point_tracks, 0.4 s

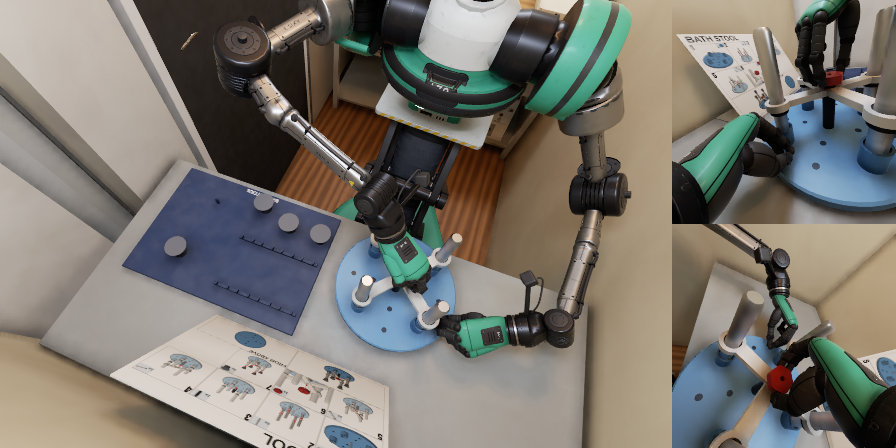R 145 102 706, 0 45 89, 63 69 -35, 37, tips 14 20 124, 24 71 126, 6 71 125, -10 42 56, -22 41 51. L 236 216 755, -46 6 89, 86 -22 46, 0, tips 16 -45 123, 23 -51 125, 6 -48 123, -10 -43 56, -22 -42 51. Base. Camera 804, 2 -45 -89
0: (416.1, 250.1, 0.599)
1: (394.6, 261.8, 0.716)
2: (413.5, 281.9, 0.696)
3: (0.014, 0.020, 0.124)
4: (0.024, 0.071, 0.126)
5: (0.006, 0.071, 0.125)
6: (-0.010, 0.042, 0.056)
7: (-0.022, 0.041, 0.051)
10: (485.7, 331.3, 0.649)
11: (443.1, 317.6, 0.760)
12: (436.7, 320.7, 0.751)
13: (0.016, -0.045, 0.123)
14: (0.023, -0.051, 0.125)
15: (0.006, -0.048, 0.123)
16: (-0.010, -0.043, 0.056)
17: (-0.022, -0.042, 0.051)
base: (0.000, 0.000, 0.000)

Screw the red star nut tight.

0: (415.9, 250.4, 0.600)
1: (400.3, 263.1, 0.716)
2: (408.0, 281.2, 0.698)
3: (0.017, 0.034, 0.121)
4: (0.023, 0.064, 0.125)
5: (0.006, 0.064, 0.124)
6: (-0.011, 0.042, 0.056)
7: (-0.022, 0.042, 0.050)
10: (484.3, 331.9, 0.655)
11: (442.6, 317.9, 0.766)
12: (436.2, 321.0, 0.757)
13: (0.018, -0.060, 0.116)
14: (0.021, -0.042, 0.121)
15: (0.005, -0.042, 0.121)
16: (-0.010, -0.042, 0.056)
17: (-0.021, -0.041, 0.051)
